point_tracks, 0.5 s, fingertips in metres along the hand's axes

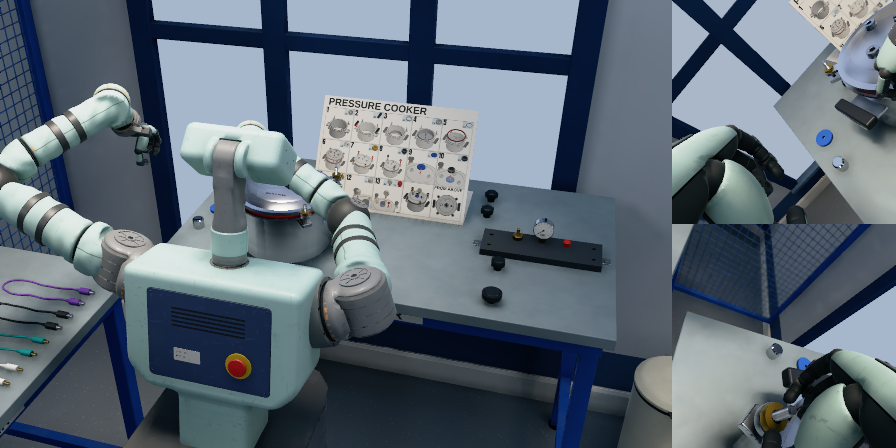R -241 -51 1847, 6 90 42, -57 -32 76, 17, tips 14 19 91, 14 60 92, 6 37 57. L -429 -146 1800, 1 85 52, -29 50 -81, 18, tips 14 -18 91, 14 -60 92, 5 -37 63. Base. Camera 1924, -1 -85 -52
0: (227.1, 154.0, 1.796)
1: (236.9, 204.0, 1.833)
2: (229.6, 199.3, 1.861)
3 thumb: (0.014, 0.019, 0.091)
4 index: (0.014, 0.060, 0.092)
5 middle: (0.006, 0.037, 0.057)
10: (141.9, 111.8, 1.738)
11: (145.3, 163.5, 1.785)
12: (153.2, 156.4, 1.816)
13 thumb: (0.014, -0.018, 0.091)
14 index: (0.014, -0.060, 0.092)
15 middle: (0.005, -0.037, 0.063)
base: (0.000, 0.000, 0.000)

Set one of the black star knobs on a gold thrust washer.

0: (235.6, 139.8, 1.774)
1: (246.1, 191.5, 1.806)
2: (236.8, 185.4, 1.844)
3 thumb: (0.012, 0.010, 0.091)
4 index: (0.013, 0.068, 0.091)
5 middle: (0.005, 0.037, 0.062)
10: (142.0, 111.8, 1.738)
11: (145.3, 163.5, 1.785)
12: (153.2, 156.4, 1.816)
13 thumb: (0.013, -0.018, 0.091)
15 middle: (0.005, -0.036, 0.062)
